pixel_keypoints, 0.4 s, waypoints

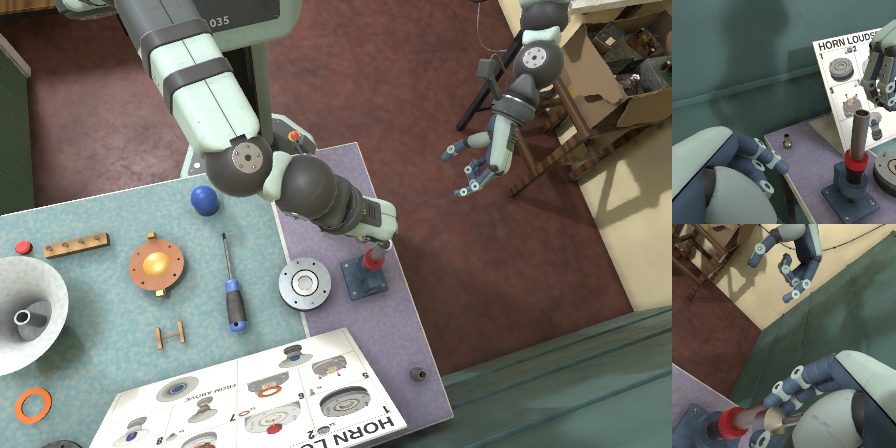R 44 9 616, -10 34 93, 99 0 11, 18, tips 13 22 104, 20 51 105, 5 54 105, -9 36 47. L 195 -82 672, -72 39 58, -25 -92 31, 36, tips 13 -6 104, 13 -72 105, 5 -37 62, -8 -34 55. Base. Camera 807, 10 -34 -93

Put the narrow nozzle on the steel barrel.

R564470499536516500552516498t500513497i499497498m500490496r500500501 L686369500610405499621445501t500500500i501500500m500500500r500500500 B500500500
